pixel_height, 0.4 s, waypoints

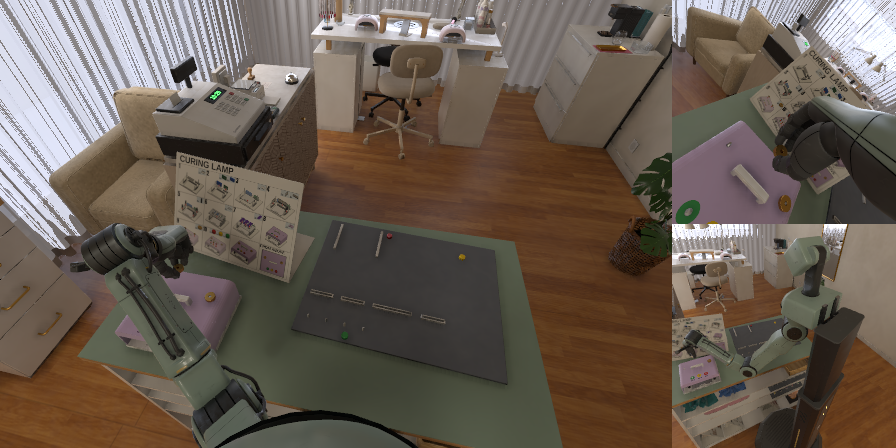R -391 645 479, 3 100 4, -6 -4 100, 17, tips 18 38 148, 31 74 150, 8 75 150, -14 52 67. Base. Camera 816, 0 72 70, 100 0 0

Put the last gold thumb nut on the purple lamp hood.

R148275145500500501485t500510497i499496499m500495498r500500500 B500500500
